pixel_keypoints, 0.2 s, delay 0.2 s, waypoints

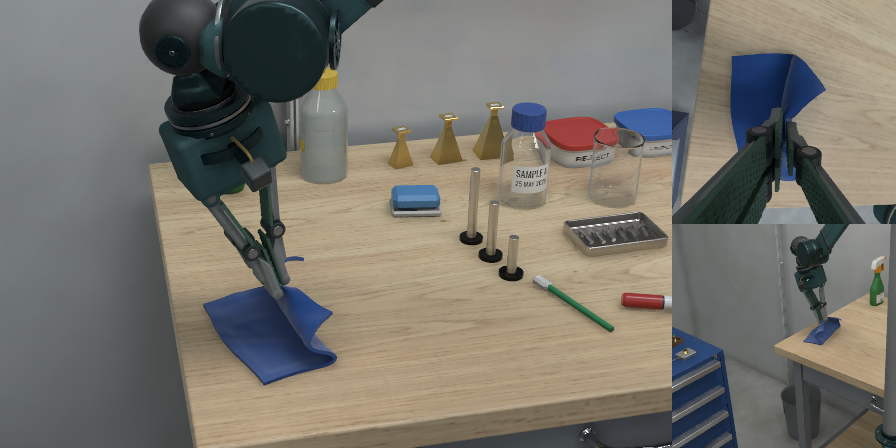R -74 50 1273, 25 79 56, 86 -45 25, 3. Camera 734, 0 -88 -47

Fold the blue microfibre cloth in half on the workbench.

R379491504412615507426602505
